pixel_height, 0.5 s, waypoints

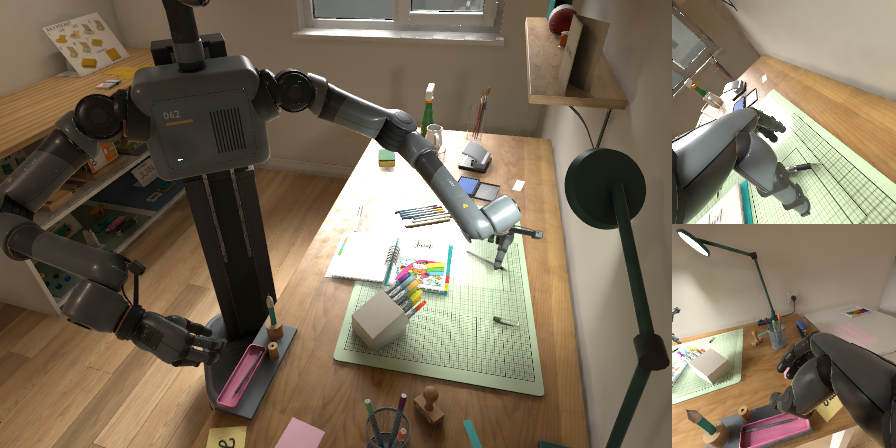R -273 674 558, 53 71 46, 67 -1 -74, 30, tips 16 23 123, 26 70 125, 6 70 124, -13 40 67. L 413 803 935, -1 100 0, -41 0 -91, 95, tips 17 10 123, 29 -104 124, 6 -99 125, -13 -40 67. Base. Camera 863, -3 59 81, 100 5 0

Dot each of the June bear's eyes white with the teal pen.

R211338190500500500501t500500500i500501500r500500500 L501241100499503500484t500491501i499512501m500506499r500500500 B500500500
